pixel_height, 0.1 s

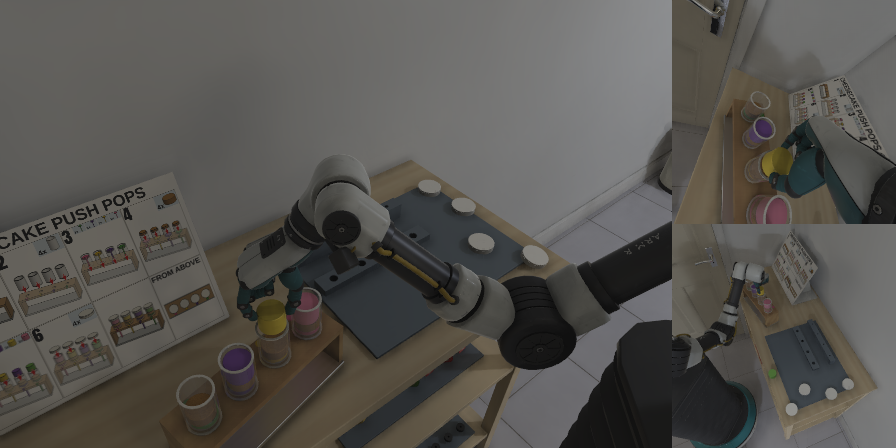R -92 585 491, -1 100 1, -97 0 -23, 24, tips 15 20 125, 15 72 126, 7 45 65, -10 42 58, -22 41 53. Base. Camera 803, 0 65 76, 100 -1 0

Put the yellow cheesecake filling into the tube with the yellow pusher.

R269310217500500500485t501507499i501493499m500500500r500499501l500500500 B500500500
